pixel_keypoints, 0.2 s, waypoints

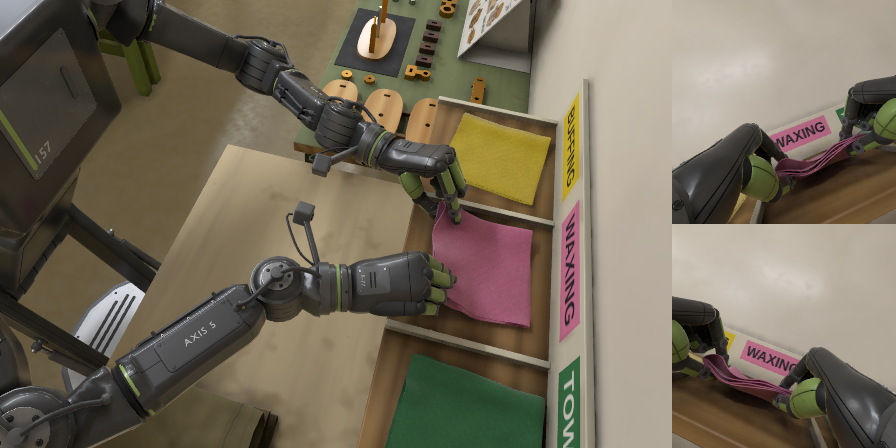R 144 75 683, 76 20 62, 65 -29 -71, 0, tips 15 36 126, 16 53 126, 6 45 63, -10 43 56, -22 42 51. L 173 -11 744, 55 82 18, -65 29 71, 0, tips 14 -32 124, 19 -48 125, 7 -45 63, -10 -43 56, -22 -42 51. Base. Camera 896, 4 -57 -82

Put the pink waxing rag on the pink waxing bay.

R546562494t500500498i499504500m500498508r500498504l501498504 L577381494t500499500i497492501m500500506r500502505l500502503 B500500500
